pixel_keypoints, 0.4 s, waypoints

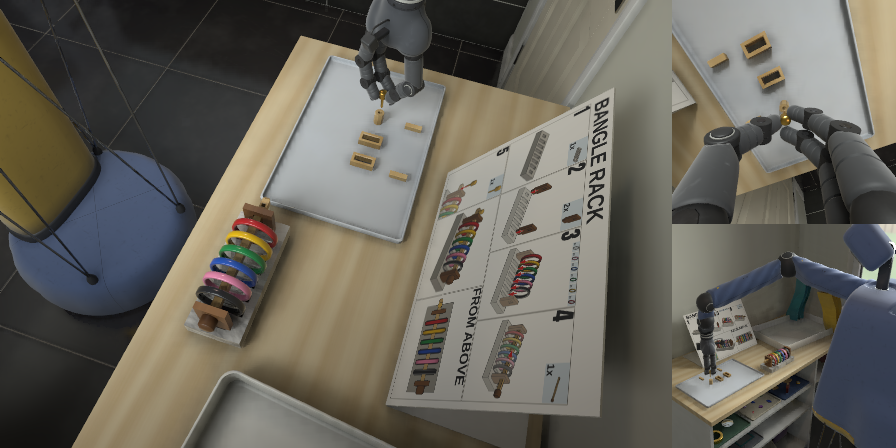R 90 -239 832, -6 50 86, -70 -64 32, 1, tips 0 -14 177, 15 13 179, -15 5 176. Base. Camera 678, 6 -50 -86

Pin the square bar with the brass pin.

R559206479550297482544291480t500507498i500490497m500500500 B500500500
